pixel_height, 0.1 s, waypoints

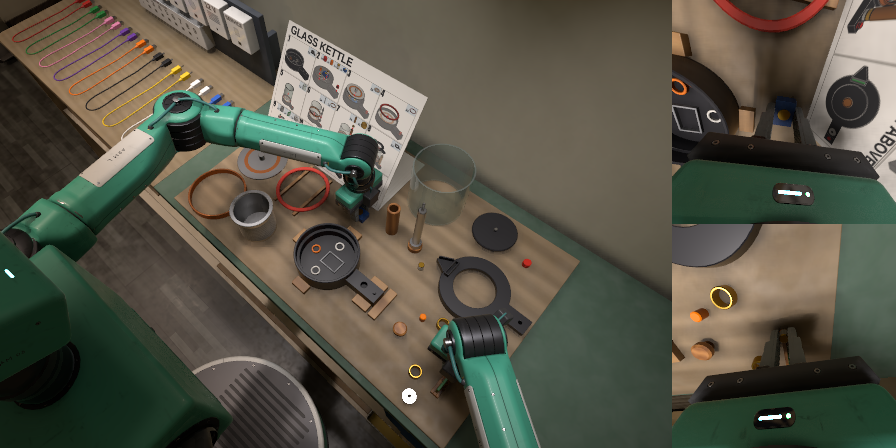R 180 887 187, 0 100 1, 75 1 -66, 13. L 7 888 561, 0 100 0, 68 0 73, 27. Base. Camera 916, -5 86 51, 100 6 0

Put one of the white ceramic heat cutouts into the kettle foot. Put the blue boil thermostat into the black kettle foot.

R454363056499500500488 L357204065500500500474 B500500500
